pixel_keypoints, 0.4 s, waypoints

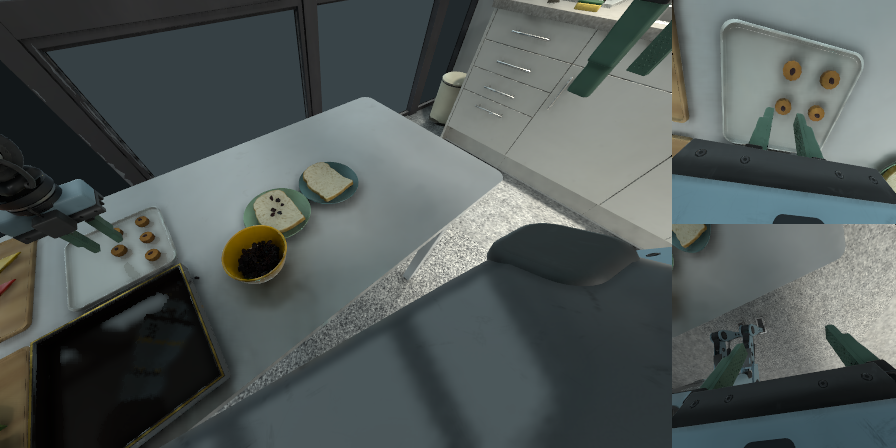R 318 -172 252, 0 58 81, 89 -37 26, 110. L -463 34 448, 1 58 81, 80 -49 35, 29. Base. Camera 437, 0 -58 -81

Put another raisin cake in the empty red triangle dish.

R904078500 L213474536291518532258541525 B500500500
